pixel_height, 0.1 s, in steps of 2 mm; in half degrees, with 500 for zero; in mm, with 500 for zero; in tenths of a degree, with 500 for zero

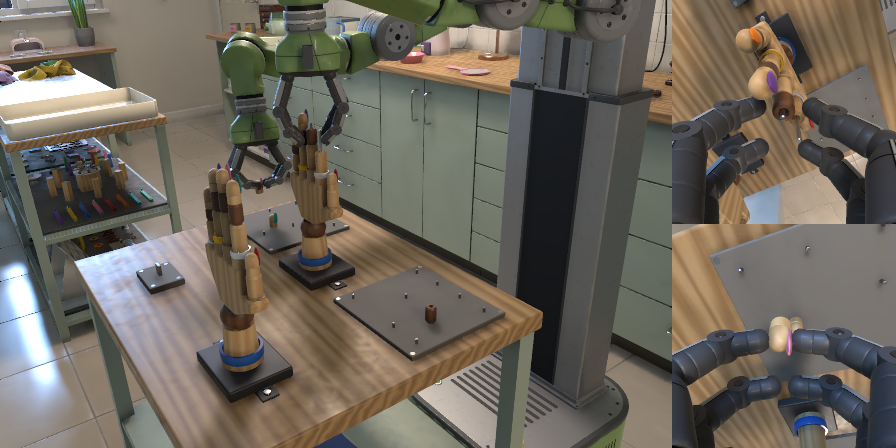R -165 405 1099, 5 98 -17, 95 0 32, 12, tips 19 -16 131, 18 12 131, -18 10 129, -18 -10 129. L -47 237 877, 0 100 -1, 100 0 6, 26, tips 18 21 147, 18 -21 146, -18 -20 146, -18 20 146. Base. Camera 1269, -2 40 91, 100 5 0

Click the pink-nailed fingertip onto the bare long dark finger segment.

R265165460501494499488t500503499i500496499m500500500r500500500 L314117529500500500501t500500500i500499500m500499500r500501500 B500500500
